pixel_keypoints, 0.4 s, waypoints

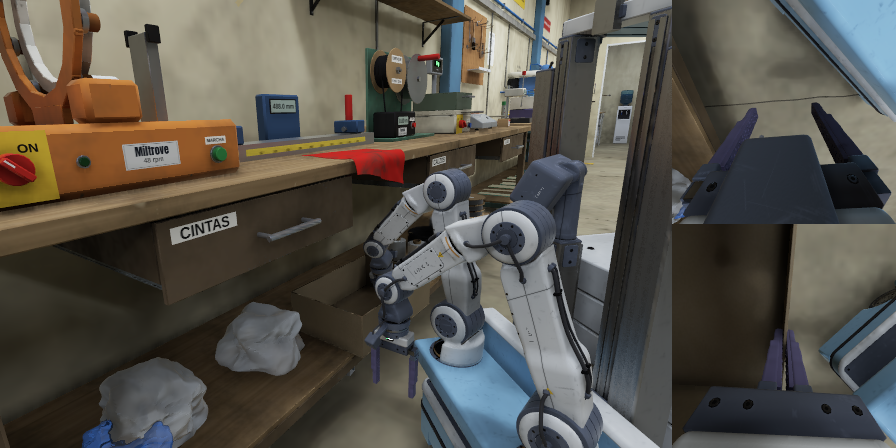R 176 266 1275, 23 85 48, 77 14 -62, 4. L 132 368 902, 3 97 26, 81 13 -57, 80. Camera 707, -3 -96 -26

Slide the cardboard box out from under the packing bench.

R548579493552621493558624493
